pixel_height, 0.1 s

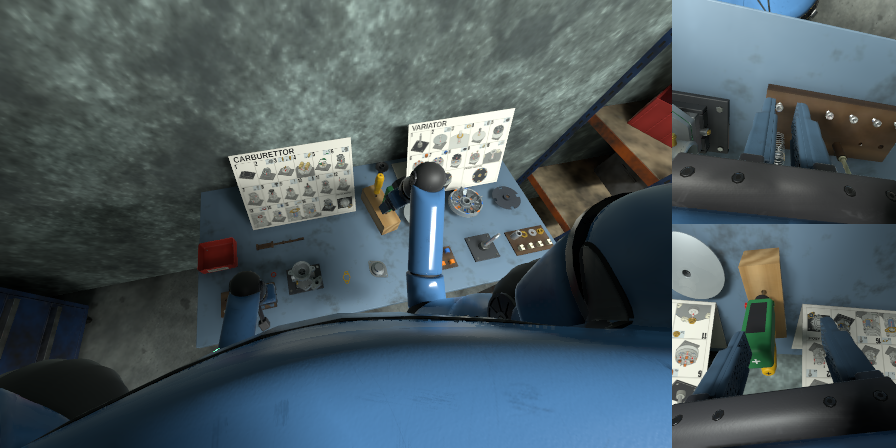R 179 685 425, -13 95 29, -88 3 -48, 70. L -224 865 160, -1 100 0, -98 0 -21, 19. Base. Camera 931, 0 89 46, 100 0 0

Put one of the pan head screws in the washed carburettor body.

R396197238500508503500 L266302065 B500500500
